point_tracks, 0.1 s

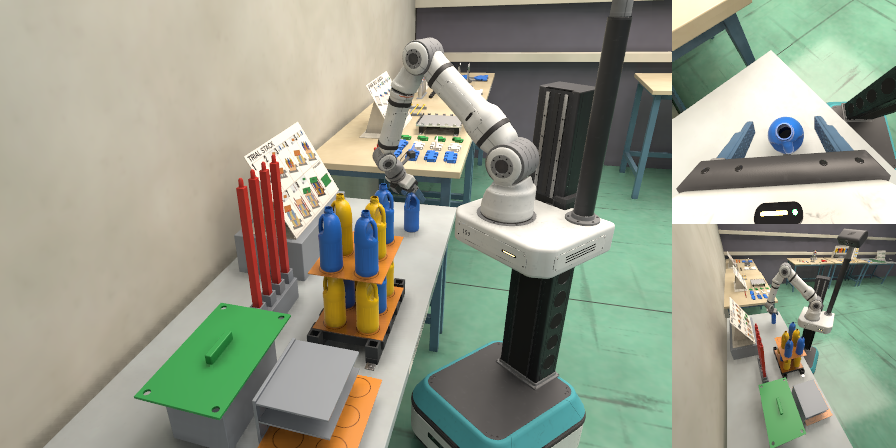R 286 -106 1863, 54 53 65, 58 33 -75, 86. Base. Camera 868, -5 -90 -43
0: (397.4, 175.3, 1.784)
1: (402.5, 190.5, 1.902)
2: (422.2, 198.8, 1.823)
base: (0.000, 0.000, 0.000)

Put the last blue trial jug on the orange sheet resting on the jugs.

0: (400.8, 171.0, 1.785)
1: (402.0, 190.2, 1.899)
2: (422.4, 198.0, 1.822)
